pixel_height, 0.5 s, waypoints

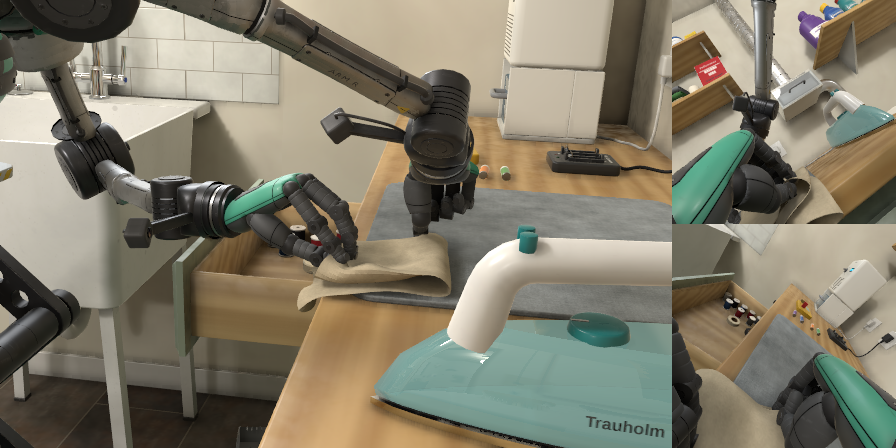R 111 279 826, 4 98 21, 18 -21 96, 0, tips 21 44 81, 19 42 122, 6 44 74, -10 40 67, -22 39 60. L 11 265 722, 77 52 -37, -47 86 22, 0, tips 15 -38 125, 22 -50 126, 3 -50 127, -12 -47 121, -27 -49 110. Camera 471, 1 31 95, 100 -3 0

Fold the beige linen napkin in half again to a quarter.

R422239190500500500500t501499501i500496499m500500500r500500501l500500500 L337253206500500500500t502478491i498513495m501509495r500500500l500499500
